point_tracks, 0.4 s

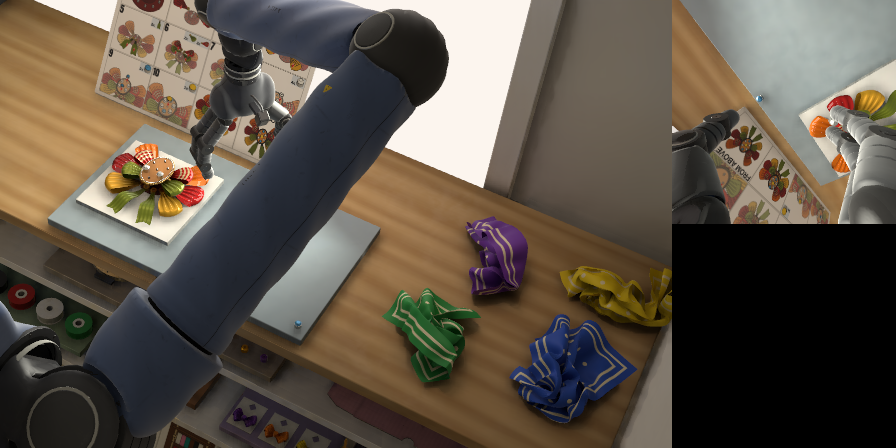R -162 -124 1902, -6 67 74, -90 28 -33, 120, tips 0 -72 177, 15 71 178, -15 71 178. Camera 1416, 8 -68 -73
0: (241.7, 99.8, 1.814)
1: (278.7, 141.7, 1.925)
2: (204.1, 162.2, 1.879)
3: (0.000, -0.072, 0.177)
4: (0.015, 0.071, 0.178)
5: (-0.015, 0.071, 0.178)

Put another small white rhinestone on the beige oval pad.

0: (227.3, 93.7, 1.819)
1: (262.8, 132.9, 1.935)
2: (192.1, 158.9, 1.880)
